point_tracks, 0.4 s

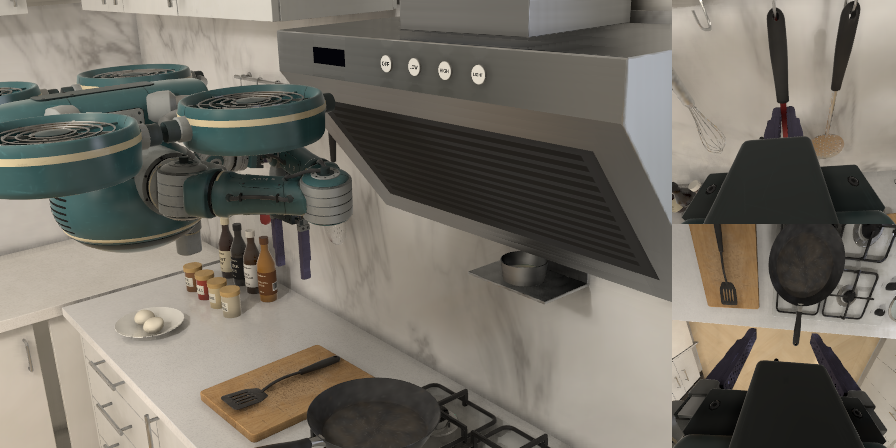R -84 81 1510, 5 95 32, 58 23 -78, 80. L -124 -174 2058, 81 -5 58, 58 24 -78, 8. Camera 1000, -5 -94 -32
0: (287.2, 205.9, 1.472)
1: (278.2, 258.0, 1.549)
2: (305.9, 272.4, 1.471)
10: (247.9, 157.0, 1.988)
11: (290.6, 158.0, 2.047)
12: (285.0, 156.2, 2.069)

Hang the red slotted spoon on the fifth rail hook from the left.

0: (287.3, 205.9, 1.472)
1: (278.3, 258.1, 1.550)
2: (306.0, 272.4, 1.471)
10: (253.7, 164.2, 2.003)
11: (295.2, 158.9, 2.062)
12: (291.1, 157.7, 2.078)
